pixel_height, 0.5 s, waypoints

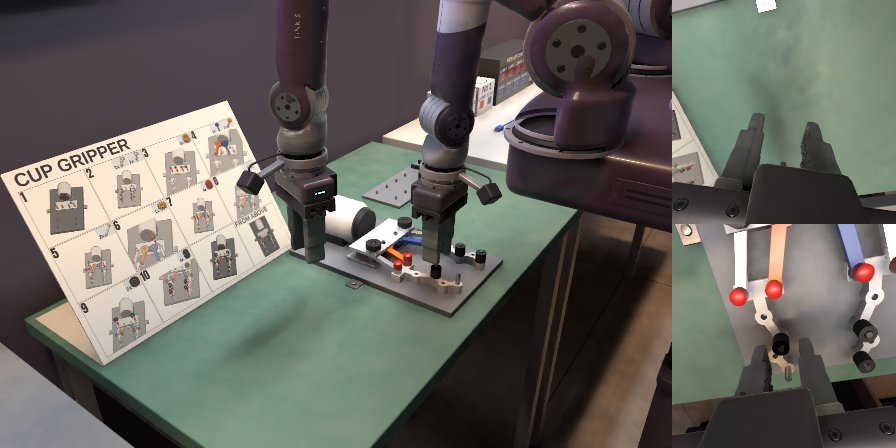R 153 496 832, -1 100 0, 61 1 79, 28. L -53 440 756, 0 100 0, 50 0 -87, 37. Base. Camera 571, -1 47 88, 100 2 0

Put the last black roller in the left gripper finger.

R428192092500532500500 L307246131500500500500 B500500500
